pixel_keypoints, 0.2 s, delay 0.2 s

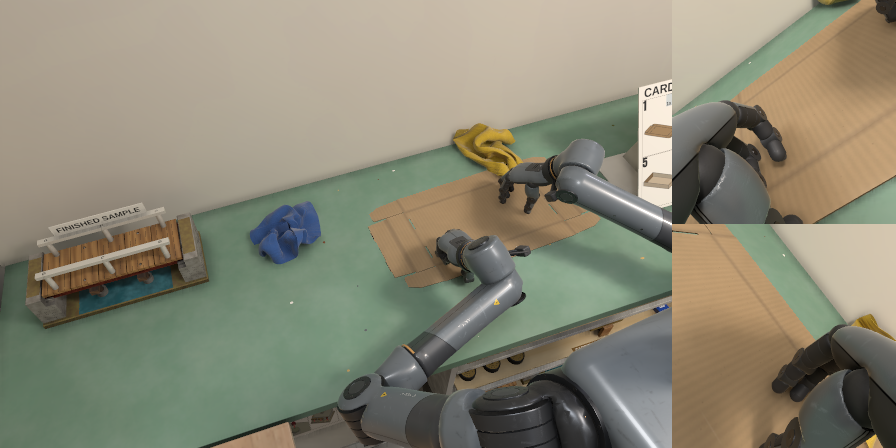R 438 -52 1298, 8 64 77, -69 -52 50, 45, tips 14 18 126, 26 78 128, 6 82 127, -16 86 124. L 274 88 1218, 8 56 82, 38 75 -55, 29, tips 17 -15 108, 27 -78 109, 6 -44 75, -13 -40 67. Camera 1027, -7 -63 -77

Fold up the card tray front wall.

R678411499691476496647453502t502476498i502521497m500517498r499513497 L624513498626568497616543498t500500500i500500500m500500500r500500500
